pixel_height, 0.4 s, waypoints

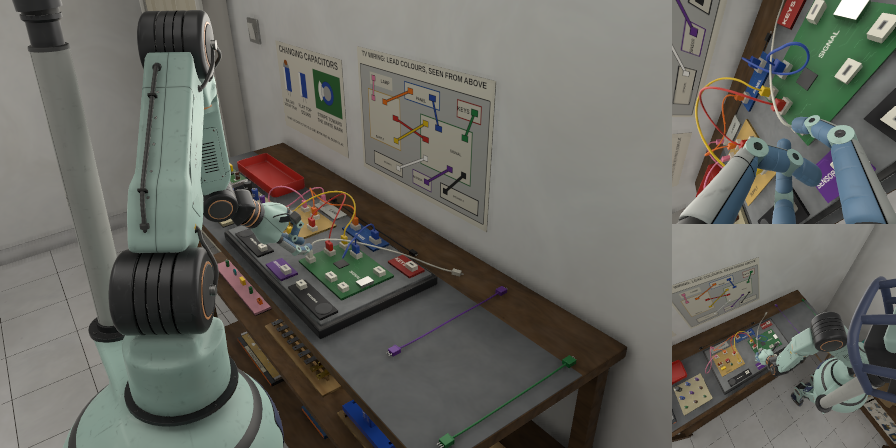R -123 659 1113, 61 68 40, -57 74 -36, 28, tips 0 28 102, 16 10 147, -16 10 147. Base. Camera 758, -4 49 87, 100 8 0

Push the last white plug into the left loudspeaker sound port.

R305221153524525509500i500500500m500500500 B500500500
